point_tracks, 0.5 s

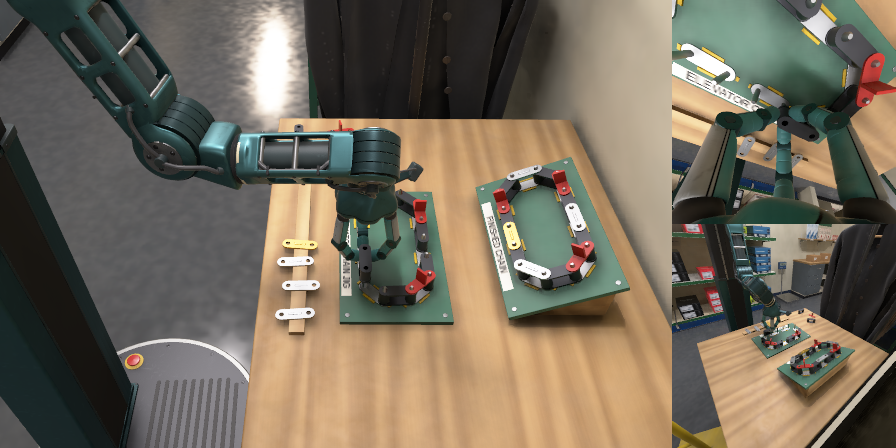R 45 42 952, 0 74 67, 6 67 -74, 13, tips 0 -15 151, 14 8 152, -12 7 151. Base. Camera 752, 1 -71 -70
0: (365.1, 190.8, 0.872)
1: (362.0, 242.0, 0.965)
2: (363.9, 256.3, 0.940)
3: (0.000, -0.015, 0.151)
4: (0.014, 0.008, 0.152)
5: (-0.012, 0.007, 0.151)
base: (0.000, 0.000, 0.000)

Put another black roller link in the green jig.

0: (365.1, 190.8, 0.872)
1: (361.9, 241.4, 0.966)
2: (364.0, 257.0, 0.939)
3: (0.000, -0.016, 0.152)
4: (0.015, 0.008, 0.152)
5: (-0.013, 0.007, 0.151)
